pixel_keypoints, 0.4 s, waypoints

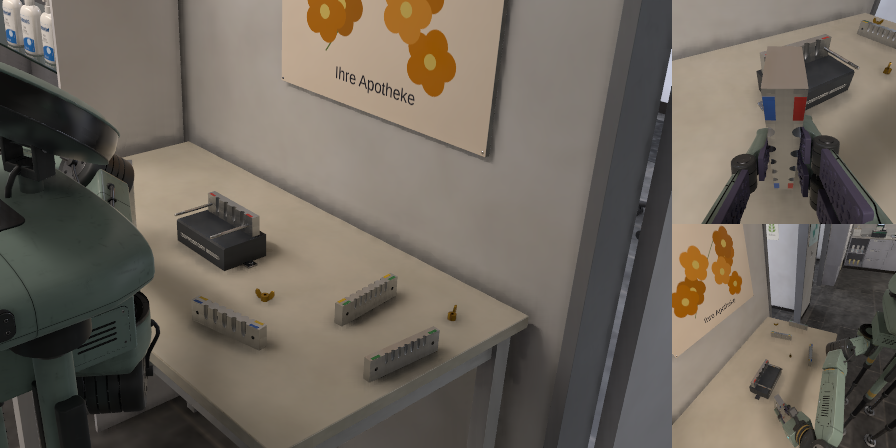R -445 -62 1742, 81 44 38, 17 44 -88, 22. Base. Camera 837, 4 -90 -44

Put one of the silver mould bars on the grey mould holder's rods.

R225394494280433488280439499 B500500500
